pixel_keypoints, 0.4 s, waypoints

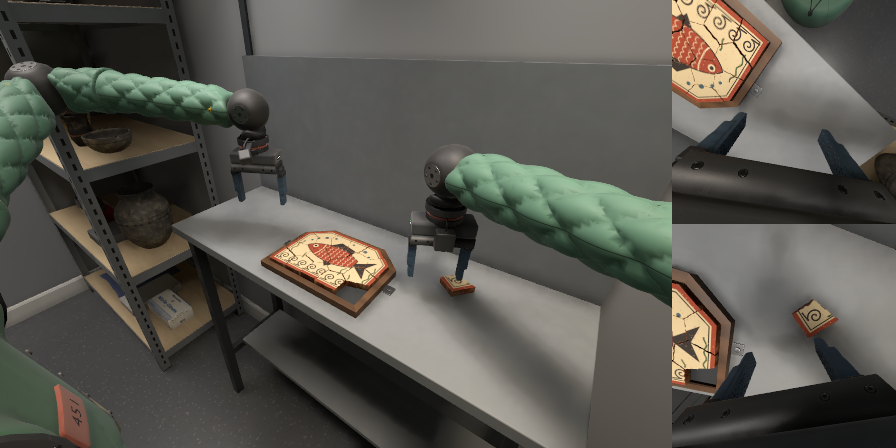R 195 93 630, 2 86 51, 99 6 -15, 82. L -184 -66 794, 2 86 51, -98 -9 20, 100. Base. Camera 1286, -2 -86 -51

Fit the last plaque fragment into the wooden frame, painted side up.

R632491524594556546650580500 L408381553395447549437451550 B500500500
